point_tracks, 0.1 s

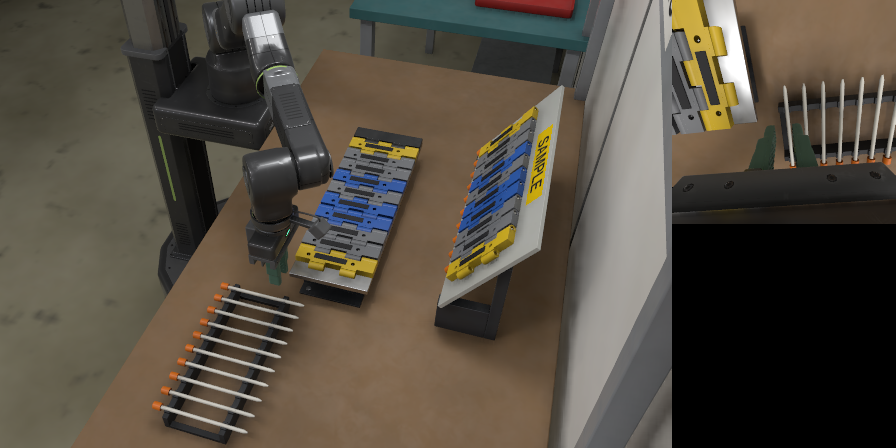R -101 85 1202, 1 71 70, -32 67 -67, 19. Base. Camera 1009, -1 -71 -70
0: (272.2, 222.8, 1.117)
1: (281.8, 263.3, 1.215)
2: (273.2, 279.4, 1.188)
base: (0.000, 0.000, 0.000)

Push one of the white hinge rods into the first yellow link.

0: (269.7, 223.2, 1.116)
1: (278.9, 263.8, 1.214)
2: (271.1, 280.0, 1.187)
